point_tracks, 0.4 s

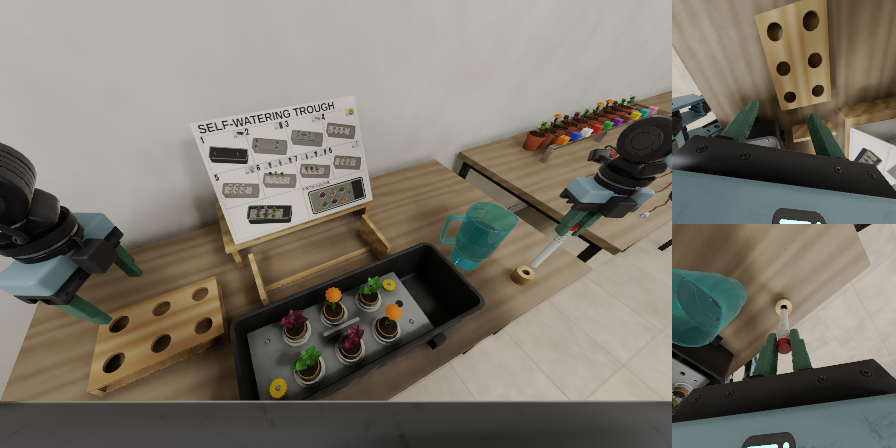R 507 12 529, 0 70 72, 100 3 -3, 18. L -342 107 380, 0 70 72, 2 -72 70, 69. Base. Head 0 46. Camera 1409, 0 -70 -72
0: (613.3, 183.4, 0.443)
1: (559.2, 228.1, 0.530)
2: (577.0, 228.6, 0.529)
10: (52.2, 242.2, 0.294)
11: (133.0, 267.2, 0.411)
12: (95.8, 319.9, 0.349)
base: (0.000, 0.000, 0.000)
head: (-0.001, 0.799)

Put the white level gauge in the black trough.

0: (618.5, 179.8, 0.434)
1: (564.2, 225.9, 0.521)
2: (579.1, 226.4, 0.520)
